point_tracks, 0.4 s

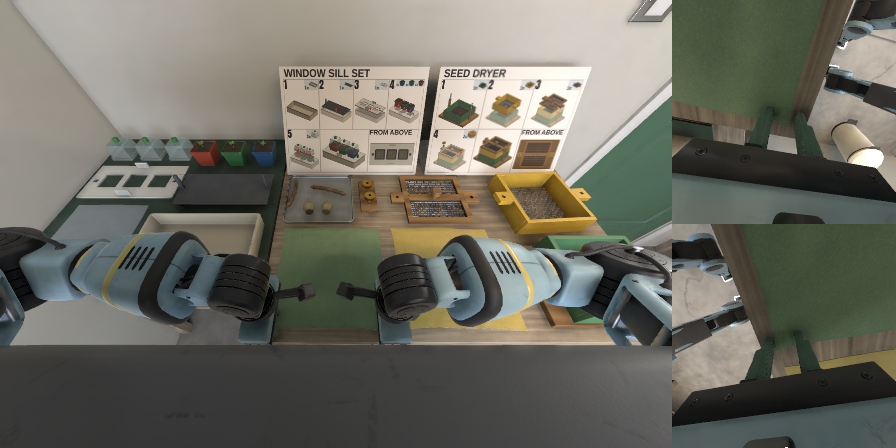R 99 208 504, 0 58 81, 1 -81 58, 30. L -133 208 504, 0 58 81, -1 81 -58, 30. Base. Head 0 54. Camera 543, 0 -59 -81
0: (392.6, 303.7, 0.406)
1: (382.9, 334.0, 0.489)
2: (380.5, 309.2, 0.518)
10: (257.2, 303.9, 0.406)
11: (270.2, 334.0, 0.489)
12: (274.0, 309.1, 0.518)
base: (0.000, 0.000, 0.000)
head: (0.001, 0.942)

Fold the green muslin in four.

0: (392.9, 304.3, 0.408)
1: (382.2, 329.5, 0.496)
2: (380.8, 314.5, 0.514)
10: (257.6, 303.4, 0.409)
11: (271.6, 326.4, 0.500)
12: (273.2, 316.5, 0.511)
